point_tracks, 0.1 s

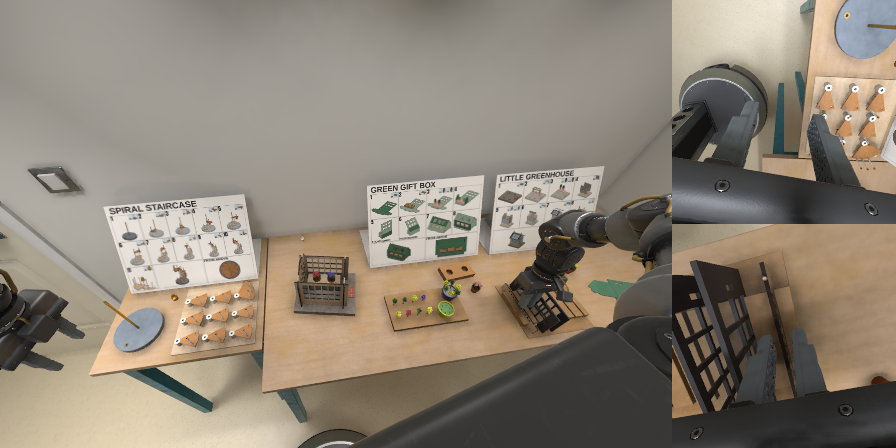R 578 239 792, 2 81 58, -99 10 -10, 16. L -501 231 481, 0 70 72, 4 -71 70, 44. Base. Head -20 46. Camera 800, 0 -70 -72
0: (543.1, 274.2, 0.723)
1: (531.1, 301.2, 0.794)
2: (520.2, 302.7, 0.791)
10: (4.0, 320.1, 0.395)
11: (75.9, 330.8, 0.504)
12: (49.3, 367.5, 0.459)
base: (0.000, 0.000, 0.000)
head: (-0.355, 0.797)

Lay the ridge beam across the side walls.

0: (541.6, 277.3, 0.734)
1: (529.8, 303.6, 0.805)
2: (519.1, 305.0, 0.802)
10: (3.8, 320.2, 0.395)
11: (75.8, 330.9, 0.503)
12: (49.1, 367.6, 0.458)
